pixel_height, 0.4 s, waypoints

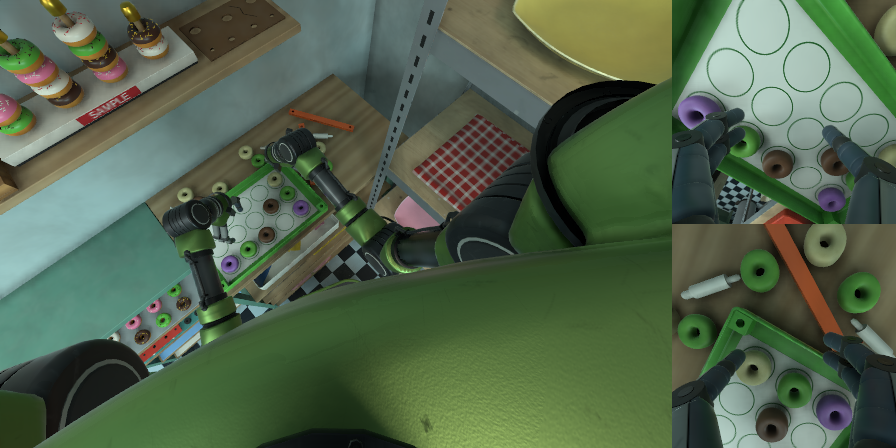R -157 782 474, 4 97 24, 97 2 -23, 86, tips 0 -52 145, 12 51 146, -12 51 147. L -318 784 275, 0 100 0, 22 0 98, 85, tips 0 52 145, 12 -51 147, -12 -51 146. Base. Camera 848, 0 94 33, 100 0 0

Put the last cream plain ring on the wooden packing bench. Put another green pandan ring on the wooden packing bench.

R271171068514480497501t500500500i500500500m500501500 L243244065500481500501t500500500i500499500m500500500 B500500500
